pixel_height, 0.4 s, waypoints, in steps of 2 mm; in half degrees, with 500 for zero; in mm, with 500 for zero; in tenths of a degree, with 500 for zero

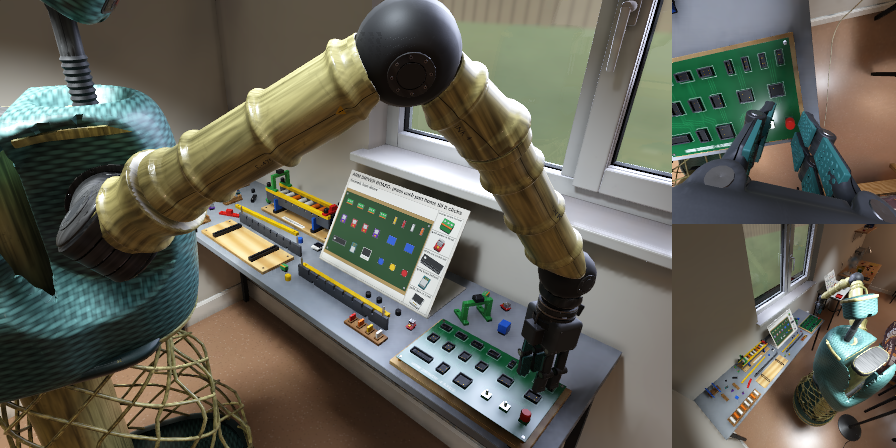R 380 659 631, 0 100 0, 29 0 -96, 33. Base. Camera 1515, 0 47 88, 100 1 0

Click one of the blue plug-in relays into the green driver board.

R520314431500462501501 B500500500
